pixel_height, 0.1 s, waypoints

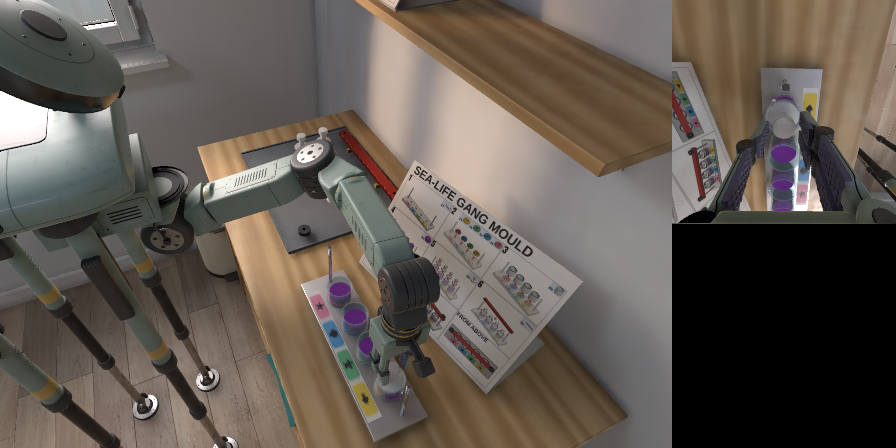R 98 731 351, 0 100 0, -91 0 -41, 38. Base. Camera 853, -1 72 70, 100 1 0

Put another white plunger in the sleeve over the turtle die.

R392357145500500500500 B499500500
